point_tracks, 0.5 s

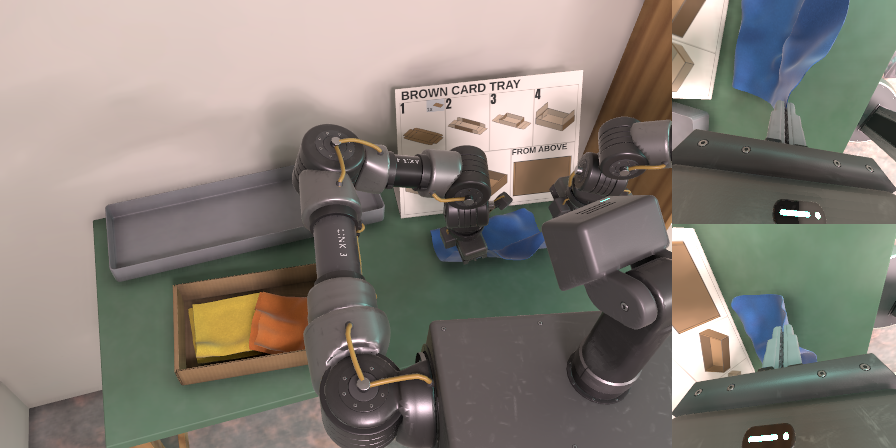R 455 8 1348, -10 46 88, 25 87 -43, 2. L 260 51 1320, 16 39 91, 28 86 -42, 2. Base. Camera 1203, -2 -61 -79
0: (579.5, 198.4, 1.242)
1: (552.4, 222.3, 1.352)
2: (556.7, 231.8, 1.343)
10: (464.2, 225.3, 1.211)
11: (465.1, 252.9, 1.315)
12: (461.2, 243.4, 1.324)
base: (0.000, 0.000, 0.000)

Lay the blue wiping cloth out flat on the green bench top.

0: (586.5, 233.9, 1.247)
1: (558.2, 252.6, 1.359)
2: (562.3, 262.4, 1.350)
10: (472.8, 261.8, 1.215)
11: (471.0, 285.0, 1.322)
12: (466.8, 274.0, 1.331)
